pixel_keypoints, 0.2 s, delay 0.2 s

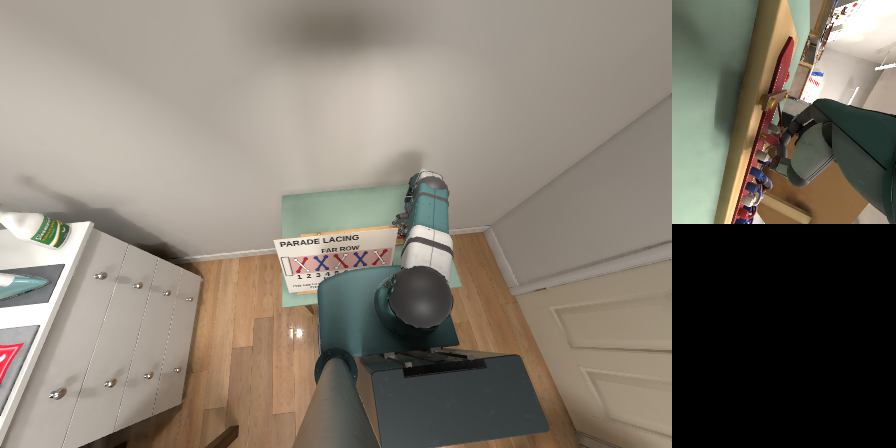R 264 33 1007, -77 59 22, 48 78 -40, 0, tips 18 35 107, 20 49 108, 6 45 65. Base. Head -6 63. Camera 965, 0 -45 -89

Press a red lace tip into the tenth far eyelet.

R582484503557506504560511504t500508496i501493495m500500498 B500500500
